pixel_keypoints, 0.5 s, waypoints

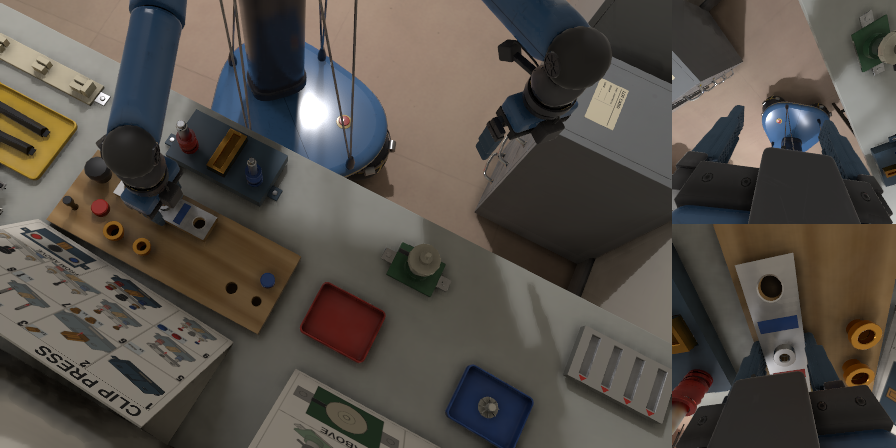R -305 -34 1019, -6 31 95, -46 84 -30, 48. L 283 -136 914, -7 30 95, -93 33 -17, 94. Base. Camera 1011, 7 -31 -95

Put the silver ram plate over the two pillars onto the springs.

R314400446341424451322465453 L705316500 B500500500
